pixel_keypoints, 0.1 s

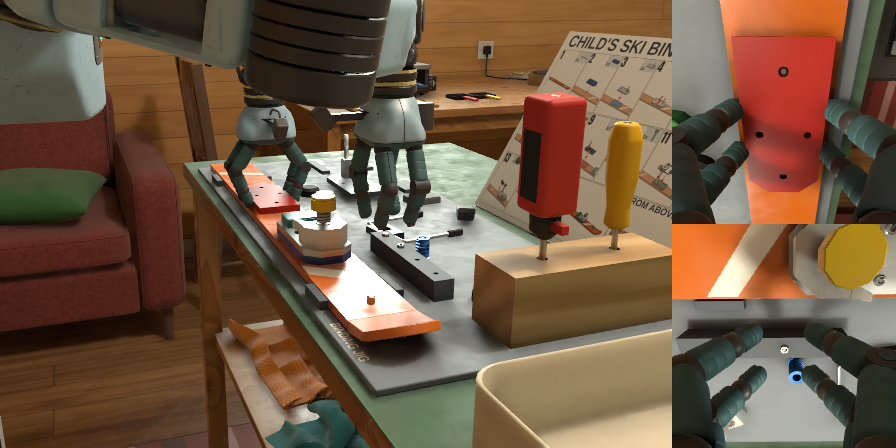R 60 -16 847, 0 95 30, -34 -28 90, 29, tips 18 -22 131, 19 22 131, -19 22 131, -19 -22 131. L -102 -47 1100, 1 95 31, -94 11 -31, 54, tips 19 35 130, 19 -35 131, -19 -35 131, -19 35 131. Base. Camera 1140, 0 -95 -30

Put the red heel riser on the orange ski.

R551336503558498506542482501i500501500m500500500r500500500 L429334500412454502451449498t500498500i500504499m500504500r500496500 B500500500
